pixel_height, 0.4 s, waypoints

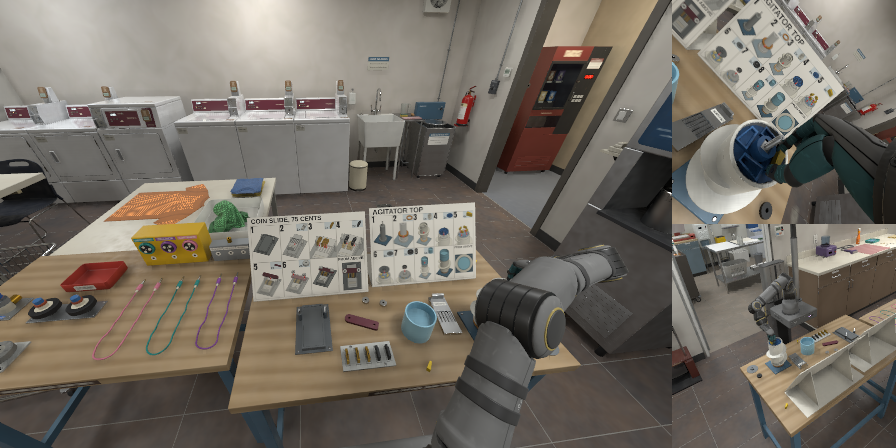R 506 525 466, 0 100 2, -13 -2 99, 10, tips 13 24 105, 13 55 106, 5 38 53. Base. Camera 719, 0 56 83, 100 0 0

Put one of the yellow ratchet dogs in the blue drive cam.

R514286192500500500504t500497500i500503500m500500500 B500500500
